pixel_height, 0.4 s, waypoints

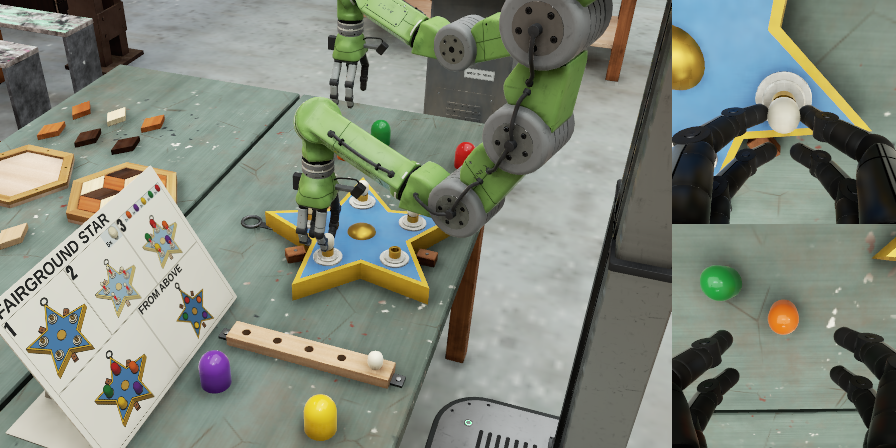R 34 765 1661, 0 100 0, -34 0 -94, 82, tips 18 -49 147, 18 49 147, -18 49 147, -18 -49 147. L -31 855 1193, 0 100 0, -33 0 -94, 23, tips 18 19 147, 18 -20 147, -18 -14 147, -18 14 147. Base. Camera 941, 0 57 82, 100 0 0

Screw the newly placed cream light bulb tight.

R349092176500500500501t500500500i500501500m500501500r500499500 L318236086501507500498t500500499i500502500m500509500r500491500 B500500500
